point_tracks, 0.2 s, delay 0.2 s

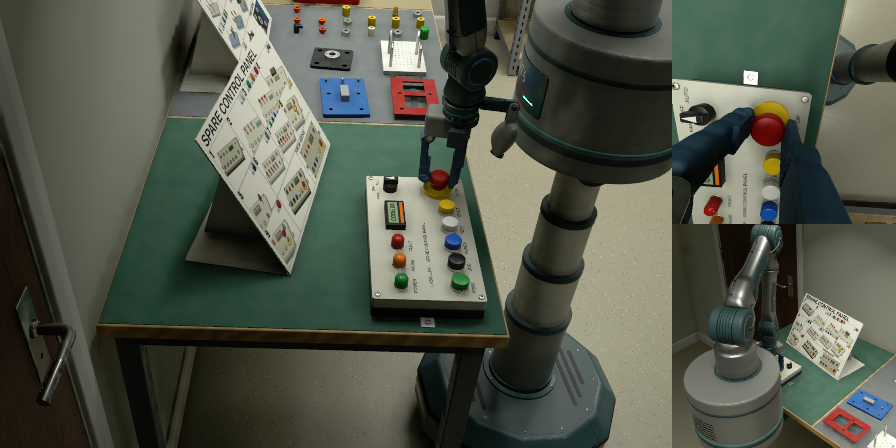R 217 -87 1420, -3 76 65, 98 15 -12, 38. Base. Camera 911, 4 -77 -64
0: (457.1, 124.6, 1.342)
1: (433.3, 175.5, 1.423)
2: (463.4, 179.7, 1.416)
base: (0.000, 0.000, 0.000)

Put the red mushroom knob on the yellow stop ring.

0: (452.1, 128.4, 1.332)
1: (440.2, 179.1, 1.416)
2: (446.4, 184.7, 1.402)
